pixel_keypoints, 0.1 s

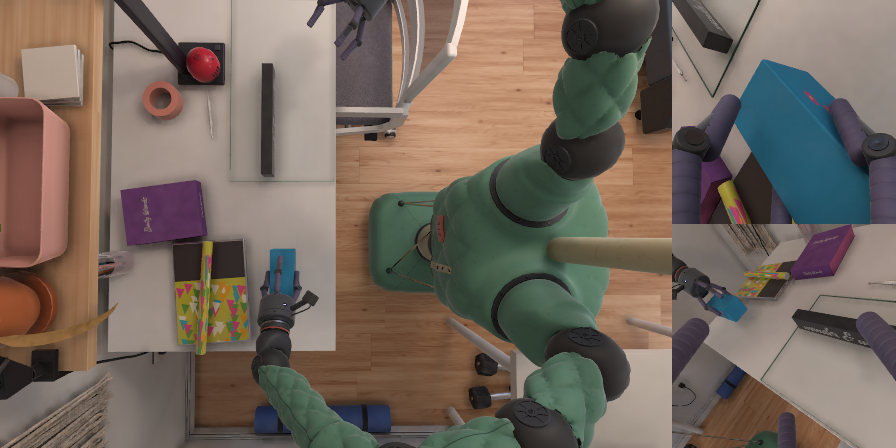R -15 -388 787, -64 74 22, -76 -65 -1, 102. L -135 114 905, -1 -73 68, 86 34 38, 68. Camera 1761, 2 -3 -100

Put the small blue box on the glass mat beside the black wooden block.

R528159500513258500471203500 L440631500459573498431559502
